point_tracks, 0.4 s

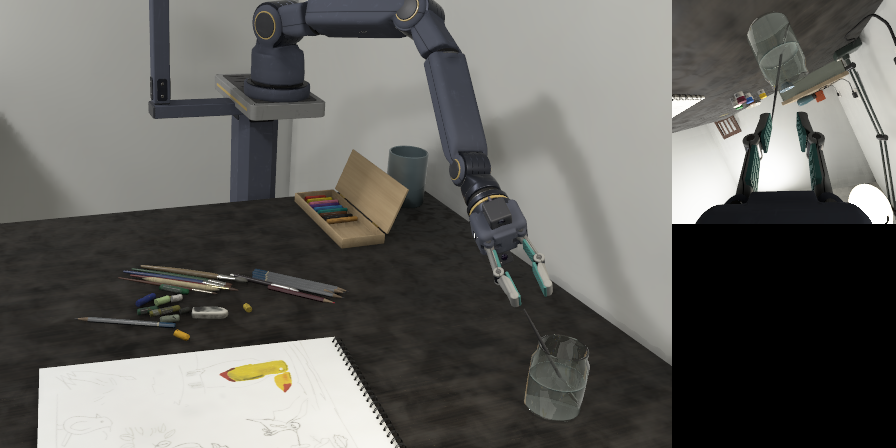R 262 87 1092, 25 75 -62, 94 -34 -3, 33. Camera 643, 7 -92 -39
0: (495.0, 221.1, 1.166)
1: (509.2, 293.6, 1.093)
2: (546.0, 280.7, 1.092)

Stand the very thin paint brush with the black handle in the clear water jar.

0: (481.8, 179.7, 1.196)
1: (477.7, 254.0, 1.125)
2: (548.3, 228.6, 1.121)
